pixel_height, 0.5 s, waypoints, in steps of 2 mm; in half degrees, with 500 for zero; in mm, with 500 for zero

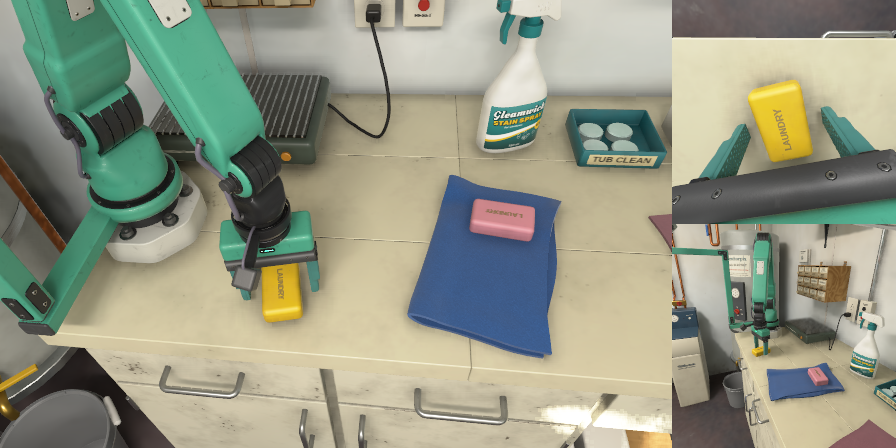R -117 560 401, 0 100 0, -99 0 -11, 84. Camera 1465, -5 74 67, 100 7 0

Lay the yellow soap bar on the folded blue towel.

R280289447500500500500
